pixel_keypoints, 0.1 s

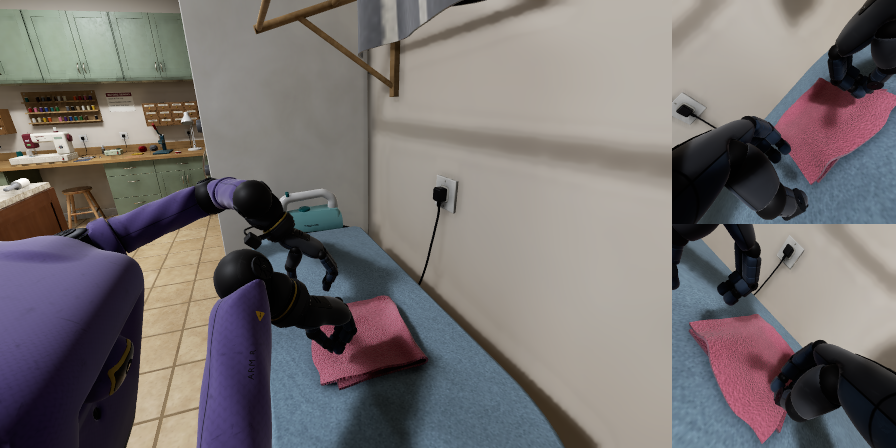R -7 192 508, 14 91 39, 89 -29 35, 0, tips 17 40 103, 26 47 105, 7 47 105. L -51 119 644, 3 94 35, -100 5 -6, 46, tips 17 -9 105, 26 -71 106, 7 -71 106. Camera 1295, -4 -93 -36

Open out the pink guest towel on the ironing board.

R479589503477693493507671515t499475503i500522502m500520502 L470504500457588500492585500t500500501i500500500m500500500
